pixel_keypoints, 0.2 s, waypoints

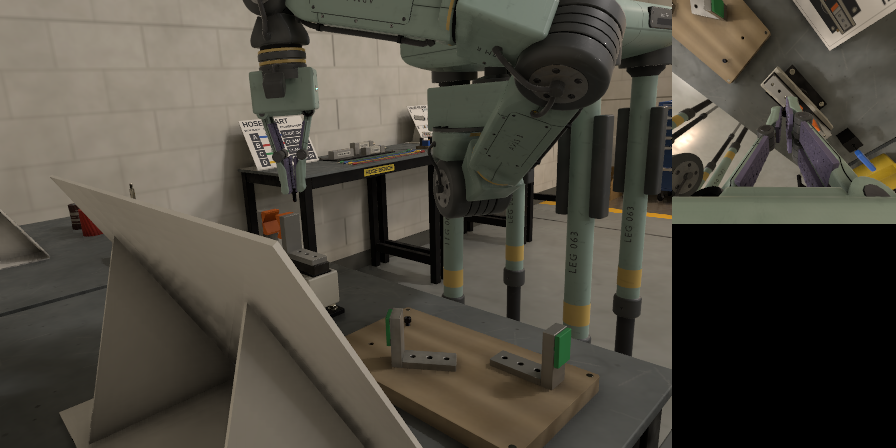R -59 -62 675, 7 97 24, -99 5 9, 5. Base. Camera 315, -7 -97 -24

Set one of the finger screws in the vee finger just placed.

R438300536453427536439428535 B500500500
